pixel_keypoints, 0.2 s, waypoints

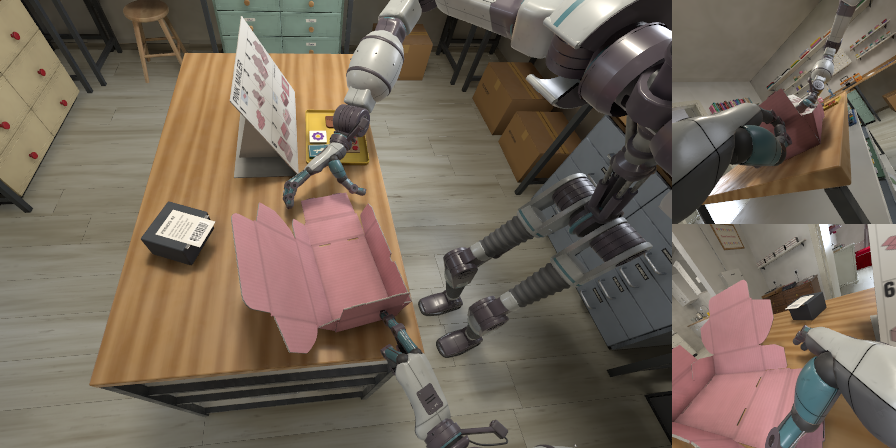R -23 -55 900, 18 98 3, -96 18 -21, 119, tips 21 -44 130, 30 160 130, 6 160 132. L 113 273 701, -37 -8 92, 34 92 22, 0, tips 44 -96 117, 40 -138 149, 8 -50 80. Base. Camera 1574, 6 -56 -83

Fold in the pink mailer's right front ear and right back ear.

R489407505520467500470477503t500500500i500500500m500500500 L584729520551698517548686519t501500500i496540507m500500500 B500500500
